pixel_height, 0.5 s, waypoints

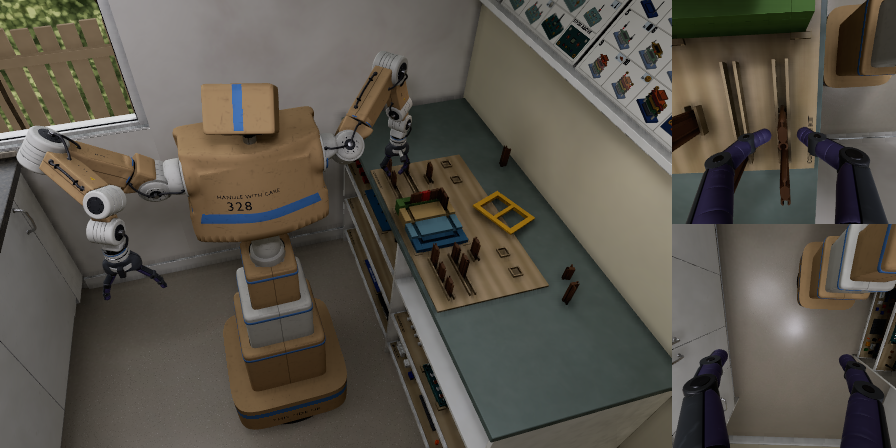R -551 1121 823, 0 100 0, 96 0 26, 126, tips 0 -74 146, 0 74 147. L 221 1304 1517, 0 100 -1, -97 0 -25, 29, tips 0 23 145, 0 -23 146. Base. Camera 1390, 0 72 69, 100 1 0

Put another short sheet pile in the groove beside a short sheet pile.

R134289269 L393173074500500500500t500499500i500501500 B500500500
